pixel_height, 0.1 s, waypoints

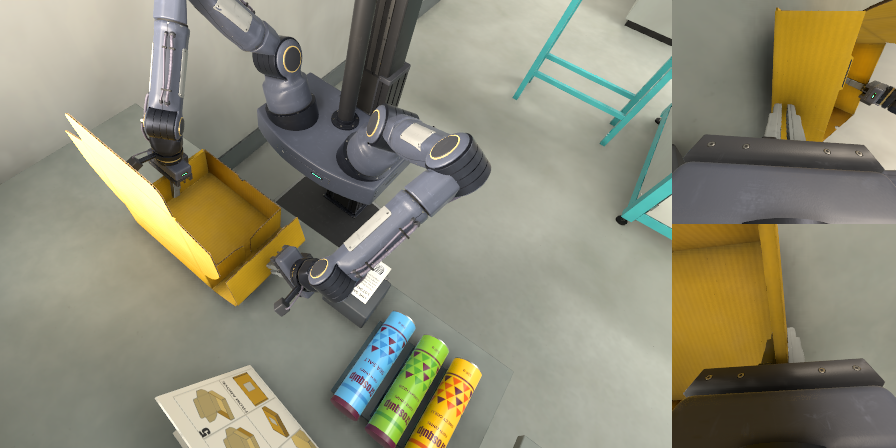R -341 904 639, -11 99 -13, -78 -1 63, 9. L -51 849 401, -53 73 43, -57 -68 46, 7. Base. Camera 927, 9 84 53, 99 -11 0

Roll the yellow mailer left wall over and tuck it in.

R173191019500501501491 L269259089499500499533 B500500500
